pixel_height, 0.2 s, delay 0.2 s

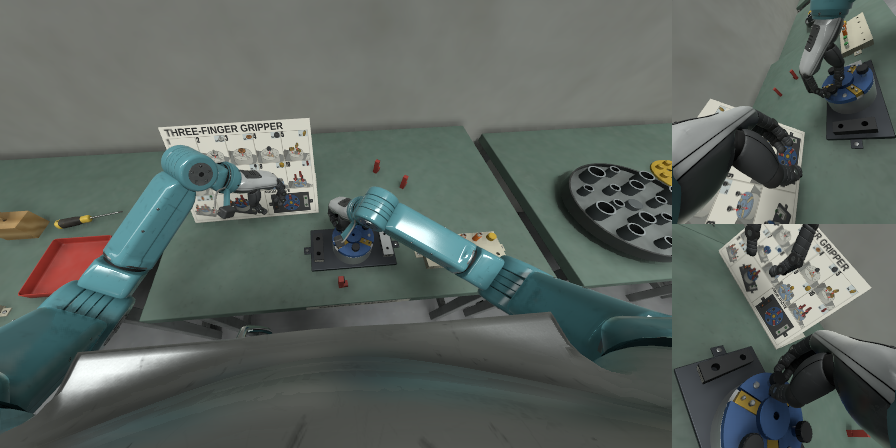R 12 548 334, 0 100 -1, -51 1 86, 15, tips 15 32 124, 23 63 125, 6 61 124. L -173 480 358, 0 100 0, -71 0 -70, 30, tips 15 -24 124, 24 -70 125, 6 -69 125. Base. Camera 651, 0 85 53, 100 0 0

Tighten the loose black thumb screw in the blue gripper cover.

R339225103501578500501t499499500i500501500m500501500 L270204171t500500500i500500500m500499500 B500500500
